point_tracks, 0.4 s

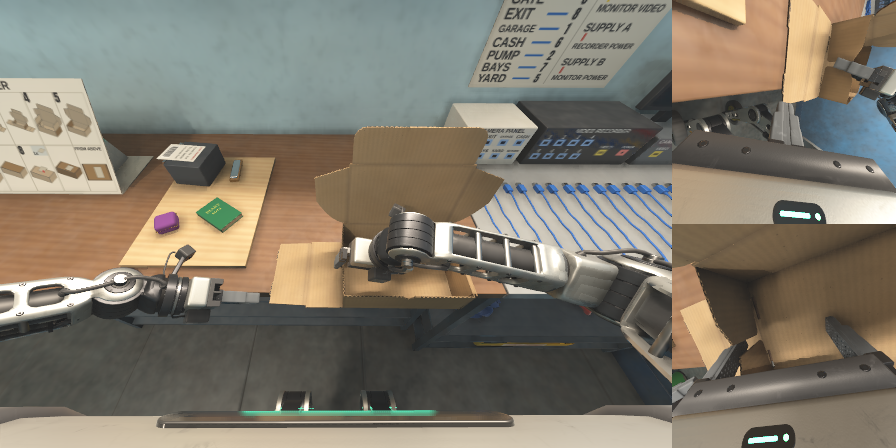R 61 97 517, -21 37 90, 97 17 16, 109. L -173 154 474, 78 23 58, 62 -36 -69, 0. Base. Head 0 52. Camera 496, 0 -62 -79
0: (383.8, 252.7, 0.408)
1: (334.4, 262.1, 0.507)
2: (389.0, 269.9, 0.527)
10: (183.9, 294.7, 0.404)
11: (253.2, 296.8, 0.467)
12: (249.6, 298.1, 0.481)
base: (0.000, 0.000, 0.000)
head: (-0.002, 0.906)

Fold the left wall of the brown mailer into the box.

0: (385.3, 254.8, 0.416)
1: (335.5, 263.7, 0.513)
2: (389.4, 271.9, 0.535)
10: (200.5, 304.3, 0.431)
11: (264.0, 303.1, 0.496)
12: (260.2, 305.5, 0.509)
